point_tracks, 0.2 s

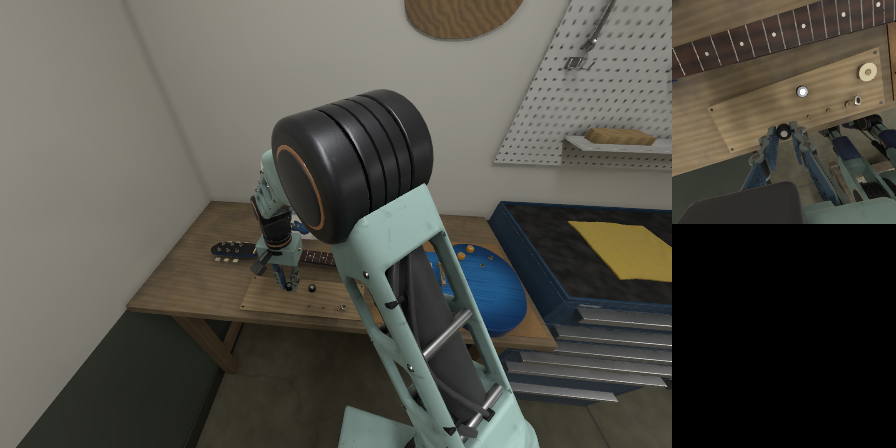R -137 172 686, 0 74 67, 99 11 -12, 22. Base. Head 15 42. Camera 687, 0 -74 -67
0: (281.4, 255.4, 0.606)
1: (280.7, 281.5, 0.689)
2: (294.8, 283.4, 0.684)
base: (0.000, 0.000, 0.000)
head: (0.262, 0.733)

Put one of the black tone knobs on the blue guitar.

0: (288.9, 248.2, 0.595)
1: (288.6, 275.9, 0.677)
2: (300.2, 277.6, 0.673)
